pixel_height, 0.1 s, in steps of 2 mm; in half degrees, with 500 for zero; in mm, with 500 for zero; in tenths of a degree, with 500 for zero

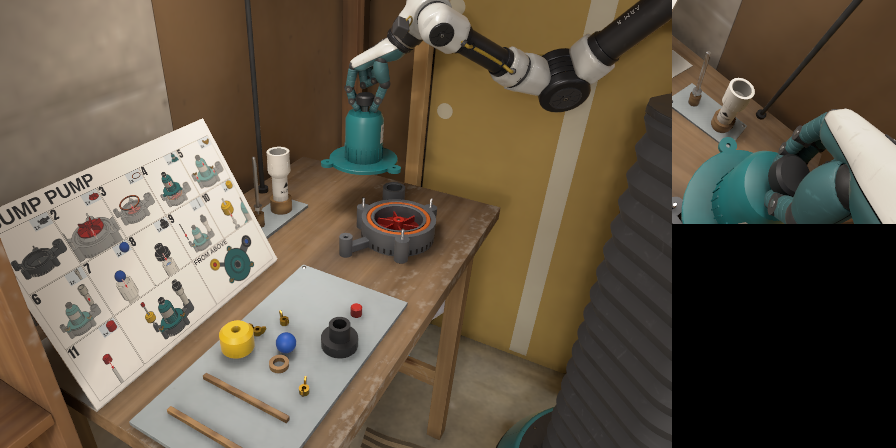R 62 364 1057, -3 100 -6, -91 -1 41, 18, tips 15 30 123, 21 65 125, 4 61 123, -10 43 56, -22 42 51. Base. Camera 1410, 0 52 85, 100 0 0

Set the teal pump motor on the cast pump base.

R372105527500521500485t505540479i499476490m501485493r500500500l501499501 B500500500
